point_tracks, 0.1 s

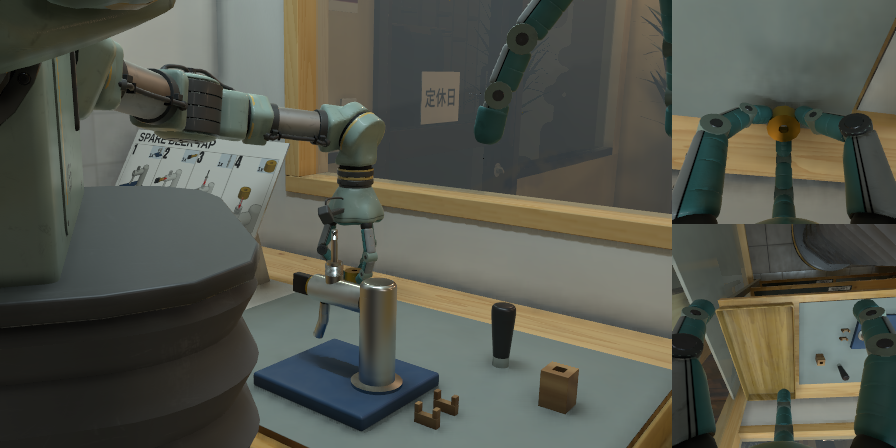R 173 -57 398, -1 98 21, -29 -21 93, 142, tips 0 -82 147, 71 41 147, -71 41 147. L 31 83 1157, -1 98 21, -100 -1 4, 27, tips 0 21 145, 19 -11 145, -19 -11 145. Base. Camera 379, 1 -98 -21
0: (656.3, -99.0, 0.373)
1: (754.9, 136.7, 0.323)
2: (551.7, 115.8, 0.474)
3: (0.000, -0.082, 0.147)
4: (0.071, 0.041, 0.147)
5: (-0.071, 0.041, 0.147)
10: (354.1, 201.9, 1.132)
11: (339.1, 271.9, 1.158)
12: (367.3, 272.4, 1.156)
13: (0.000, 0.021, 0.145)
14: (0.019, -0.011, 0.145)
15: (-0.019, -0.011, 0.145)
base: (0.000, 0.000, 0.000)

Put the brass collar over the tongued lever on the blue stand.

0: (656.4, -99.0, 0.373)
1: (755.0, 136.8, 0.323)
2: (551.8, 115.8, 0.474)
10: (354.4, 190.9, 1.127)
11: (343.7, 261.5, 1.153)
12: (363.3, 261.9, 1.152)
13: (0.000, 0.007, 0.139)
14: (0.001, -0.001, 0.135)
15: (-0.002, -0.001, 0.136)
